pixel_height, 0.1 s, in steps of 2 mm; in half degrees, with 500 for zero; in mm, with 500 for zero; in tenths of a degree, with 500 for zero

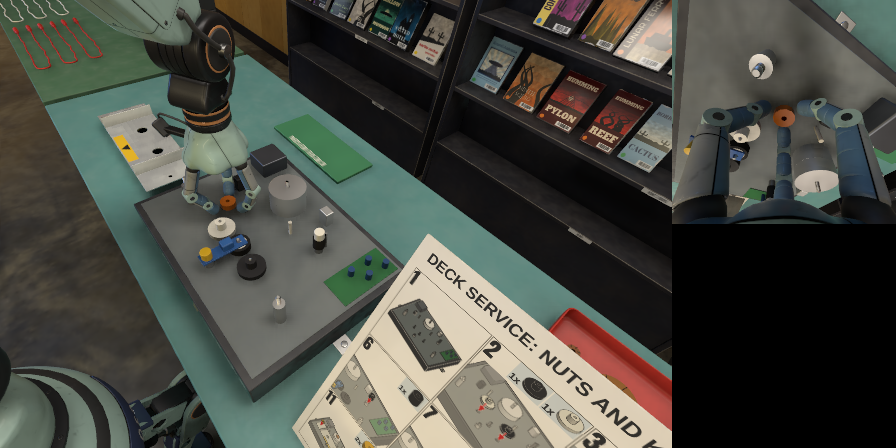R -154 429 424, 0 100 0, 77 0 63, 34, tips 0 -25 146, 22 13 146, -22 13 147. Base. Camera 1295, 5 75 66, 100 -6 0

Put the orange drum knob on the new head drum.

R227200432500500500501i500500500m500500499 B500500500
